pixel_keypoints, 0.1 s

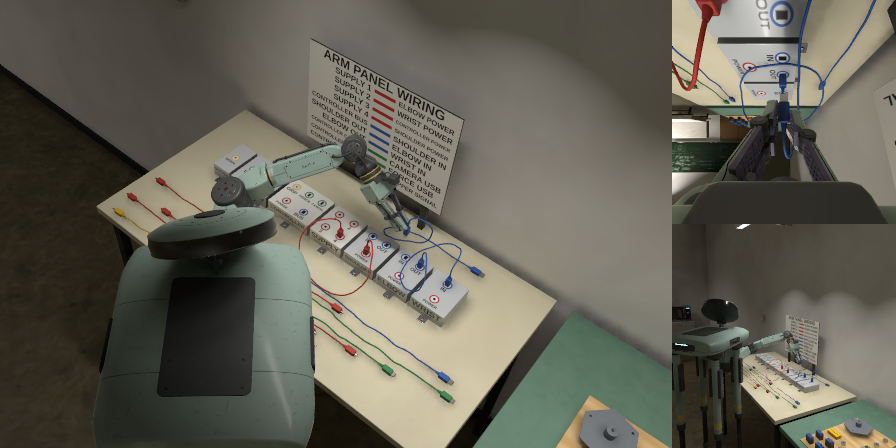R 183 -4 1920, 54 82 19, 64 -55 54, 15. Base. Camera 1586, 6 -67 -74

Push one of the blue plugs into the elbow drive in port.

R546460508567515509570509505 B500500500
